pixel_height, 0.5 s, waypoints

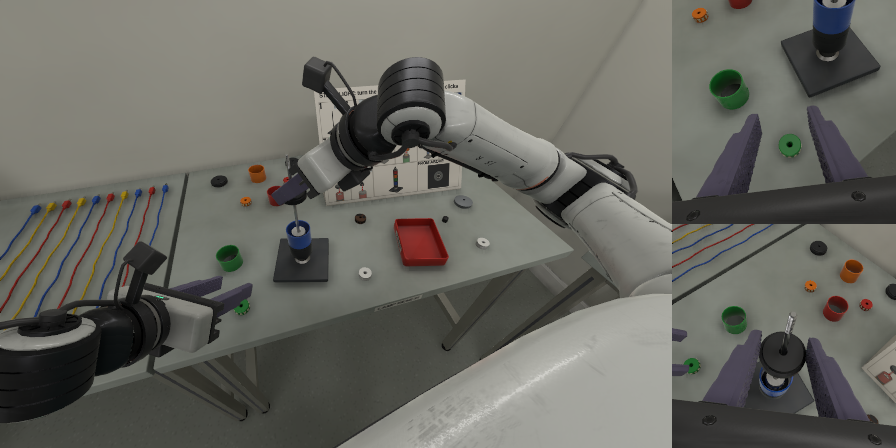R -78 280 360, -58 71 41, 57 0 82, 48. L -190 412 241, 18 71 68, 97 0 -25, 50. Base. Head -25 46. Camera 494, 0 72 70, 100 0 0

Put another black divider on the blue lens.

R294204175500500500496 L230286082500500500500
